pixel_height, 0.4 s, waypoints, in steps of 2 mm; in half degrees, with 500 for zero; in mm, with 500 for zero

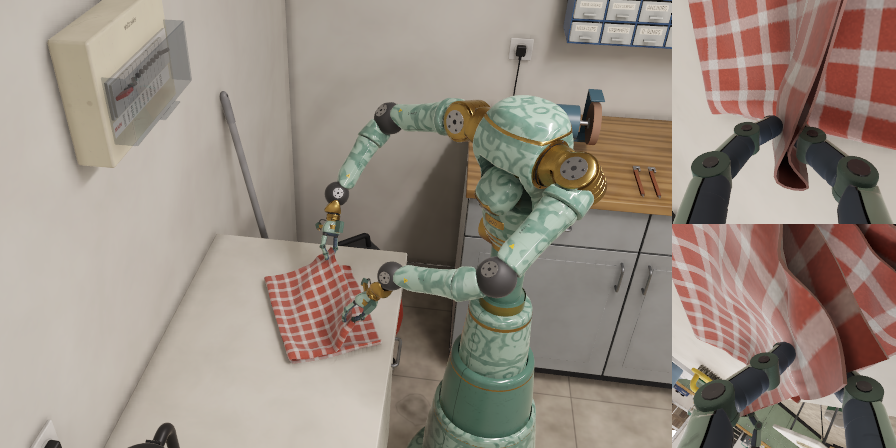R -33 1190 1518, -16 77 -62, 72 52 46, 0, tips 0 0 96, 0 9 99. L 20 1190 1270, -58 81 3, 81 58 8, 0, tips 0 5 99, 0 -6 99. Camera 2169, 0 58 81, 100 1 0

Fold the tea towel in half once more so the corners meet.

R341263473499501505500t500519487i500466477 L363325474500500500499t500474483i500531477
